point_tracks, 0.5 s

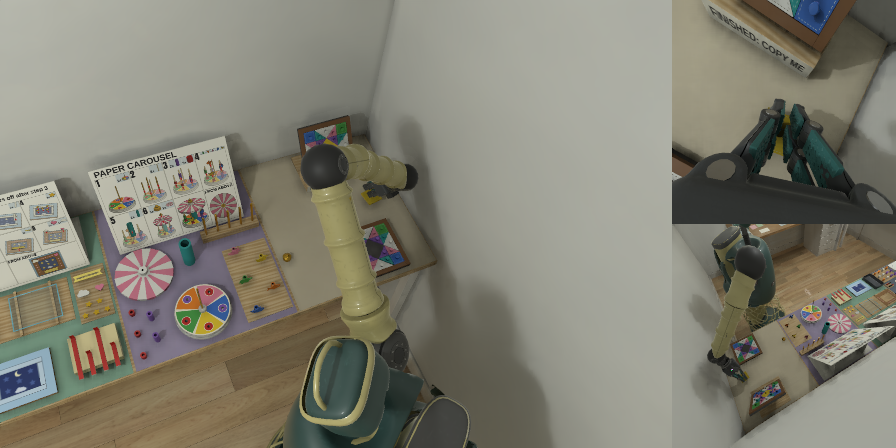R 125 -124 1952, -40 10 91, 76 -51 39, 10. Base. Camera 2452, 10 -51 -85
0: (386.7, 182.3, 1.843)
1: (367.2, 190.0, 1.946)
2: (373.4, 185.9, 1.958)
base: (0.000, 0.000, 0.000)

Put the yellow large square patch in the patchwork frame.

0: (393.8, 198.1, 1.777)
1: (371.5, 208.2, 1.873)
2: (374.5, 204.2, 1.883)
